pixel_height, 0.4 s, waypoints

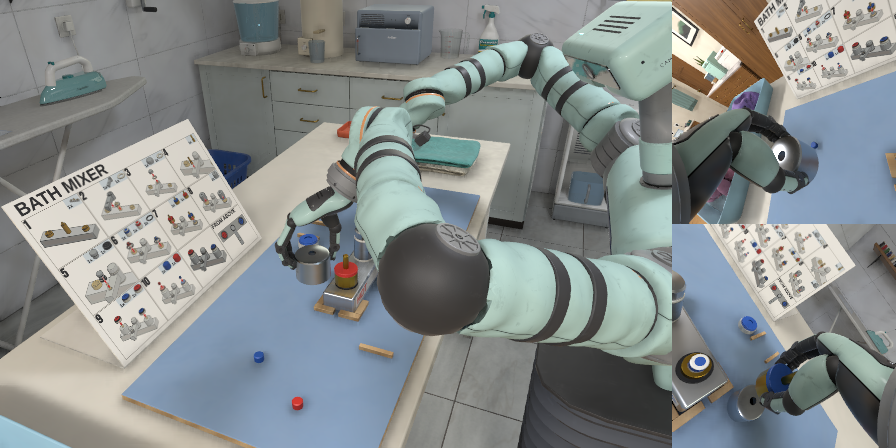R 67 456 972, 0 100 0, -99 0 13, 34, tips 14 15 104, 20 60 105, 5 63 105. L -46 402 609, -1 100 -1, 97 1 25, 43, tips 13 -12 104, 20 -67 105, 5 -69 105. Base. Camera 587, -1 50 87, 100 3 0

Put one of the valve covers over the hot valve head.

R377194127500471500486t501516496i500490498m500493498 L311255185500500499486t501483497i499507499m500509498 B500500501
